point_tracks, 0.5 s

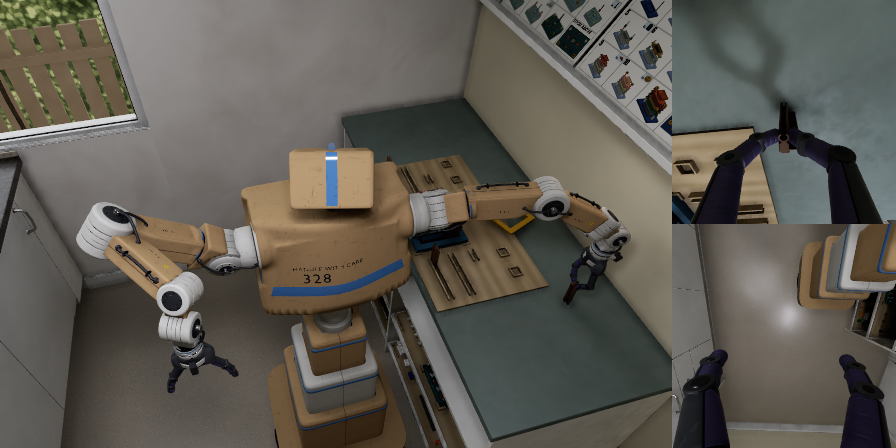R -313 367 1200, 1 69 73, 96 -20 18, 126, tips 0 -74 146, 0 74 147. L 760 189 1609, -11 70 71, 19 71 -67, 4, tips 0 10 145, 0 -10 145. Base. Camera 1390, -1 -69 -72
0: (191.5, 353.5, 1.113)
1: (170.5, 386.9, 1.187)
2: (233.2, 371.4, 1.213)
3: (0.000, -0.074, 0.146)
4: (0.000, 0.074, 0.147)
10: (593.7, 258.1, 1.524)
11: (577.8, 285.8, 1.601)
12: (573.9, 279.7, 1.617)
13: (0.000, 0.010, 0.145)
14: (0.000, -0.010, 0.145)
base: (0.000, 0.000, 0.000)

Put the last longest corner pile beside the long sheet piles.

10: (598.5, 248.1, 1.491)
11: (581.6, 276.4, 1.569)
12: (578.3, 271.3, 1.583)
13: (0.000, -0.008, 0.136)
14: (0.000, 0.018, 0.129)
